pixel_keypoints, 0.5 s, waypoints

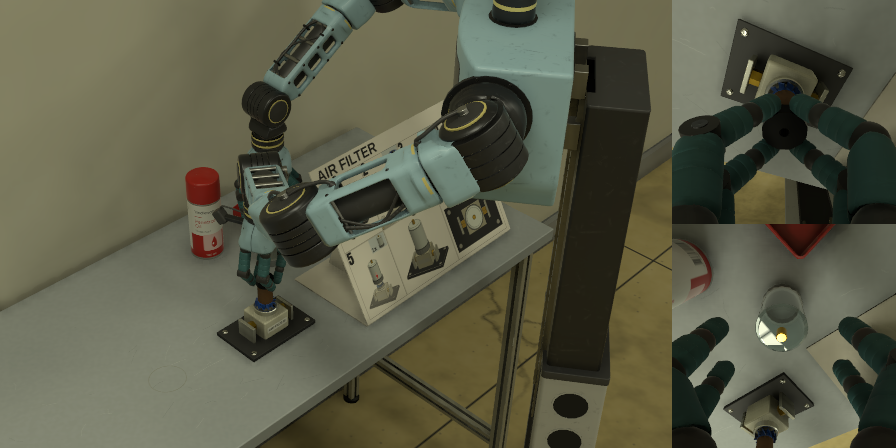R -125 -34 2116, 0 81 59, 99 -9 13, 78, tips 19 -47 131, 19 47 131, -19 48 131, -19 -48 131. L -125 95 1951, 0 81 59, 40 -54 74, 5, tips 19 11 130, 19 -10 130, -19 -11 130, -19 11 130. Base. Camera 2161, 1 -81 -59

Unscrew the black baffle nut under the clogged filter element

R432392500407475500461469500t500500500i500500500m500500500r500500500 L426496500423576498432582503t500495498i500510495m500511495r500488495 B500500500
